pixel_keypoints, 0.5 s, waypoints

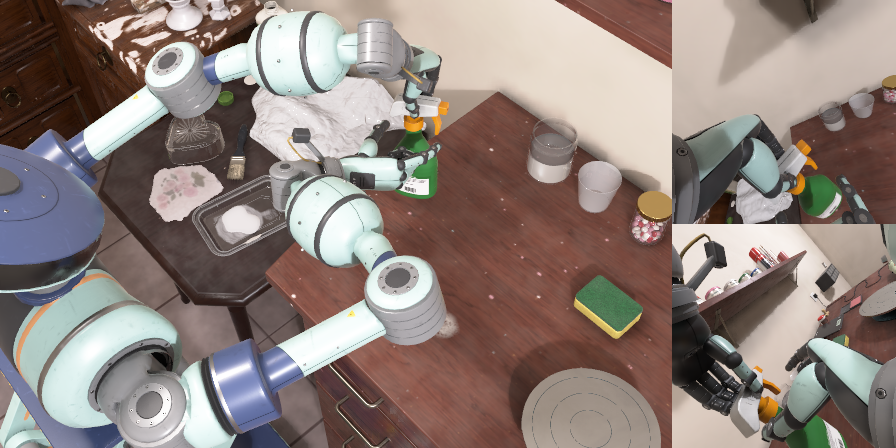R 120 -141 1409, 56 -59 58, 83 41 -39, 57, tips 15 -2 125, 15 96 125, 6 43 74, -10 40 66. L 138 -197 1407, 6 60 80, -56 68 -47, 18, tips 16 -28 124, 16 -61 126, 3 -59 125, -12 -57 121. Camera 1286, -7 -60 -80

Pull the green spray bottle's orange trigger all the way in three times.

R546425509560352509599371513t500504500i500493501m500500500r500499500 L584235499579325501587312496t502465485i504525489m501507496r500503499
